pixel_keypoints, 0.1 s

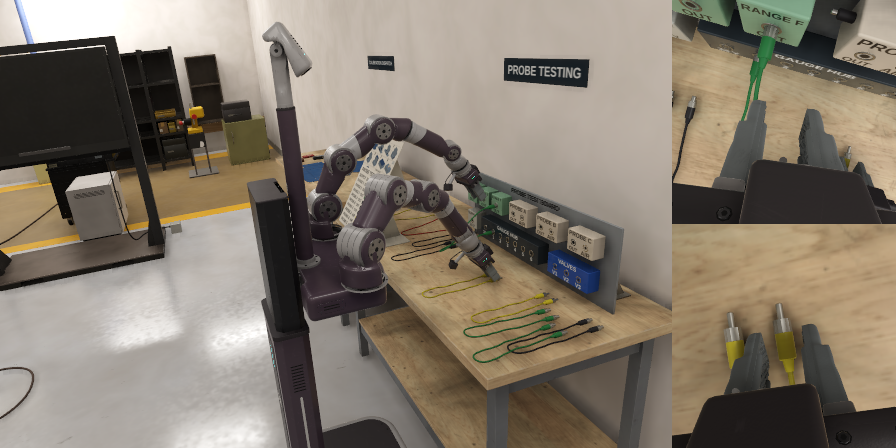R 549 178 1737, 60 68 42, 27 32 -91, 28. L 523 -105 1814, 58 66 48, 38 29 -88, 28. Base. Camera 867, -10 -93 -35

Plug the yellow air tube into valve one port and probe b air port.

R639543502651572502659580502 L626421500 B500500500
